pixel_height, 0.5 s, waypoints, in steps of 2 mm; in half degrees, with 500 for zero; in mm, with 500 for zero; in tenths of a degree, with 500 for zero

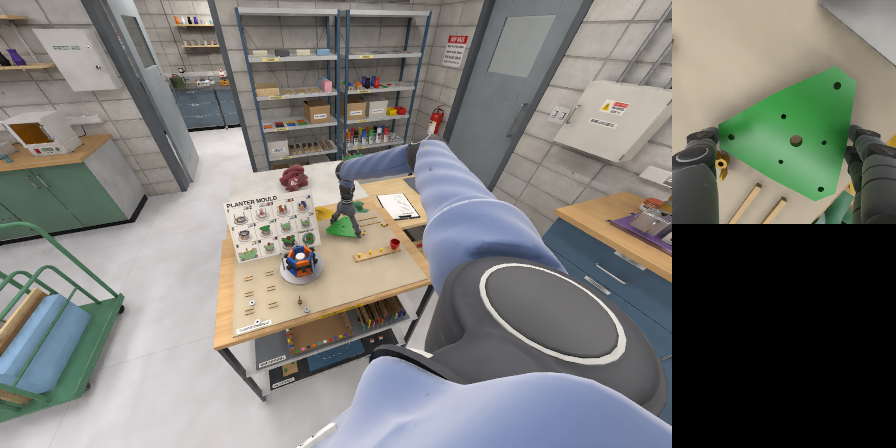R 53 841 944, 0 100 0, -74 0 67, 152, tips 0 -94 176, 15 91 178, -15 91 178. Base. Camera 1742, 0 65 76, 100 0 0

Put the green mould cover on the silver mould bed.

R345227451500500500492t500527508i500479506m500478505 B500500500
